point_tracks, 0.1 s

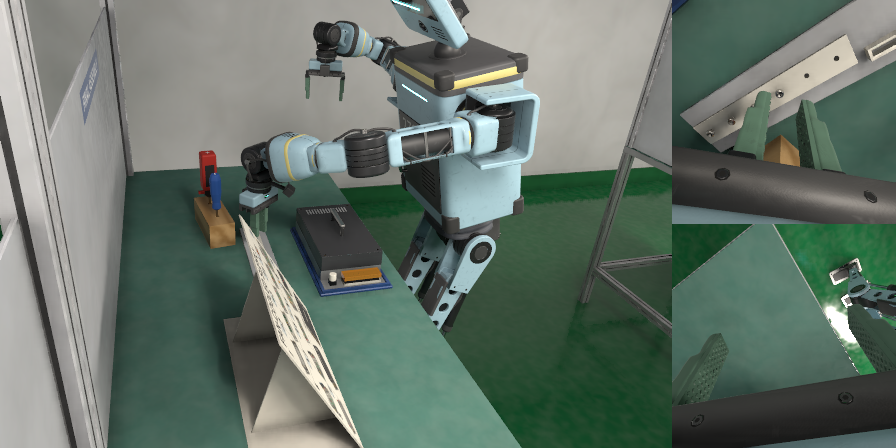R -41 -443 1971, -6 89 46, 100 8 -2, 103. L -209 15 1543, -6 88 46, -48 38 -79, 24. Base. Camera 806, 6 -88 -46
0: (324.9, 59.8, 1.916)
1: (305.5, 93.8, 1.973)
2: (341.0, 96.3, 1.970)
10: (258.1, 188.2, 1.487)
11: (253.2, 231.7, 1.525)
12: (262.7, 225.5, 1.560)
base: (0.000, 0.000, 0.000)

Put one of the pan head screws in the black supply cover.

0: (324.9, 59.8, 1.915)
1: (305.5, 93.8, 1.972)
2: (341.1, 96.3, 1.969)
10: (258.1, 188.4, 1.486)
11: (253.2, 232.0, 1.525)
12: (262.7, 225.7, 1.559)
base: (0.000, -0.006, 0.000)
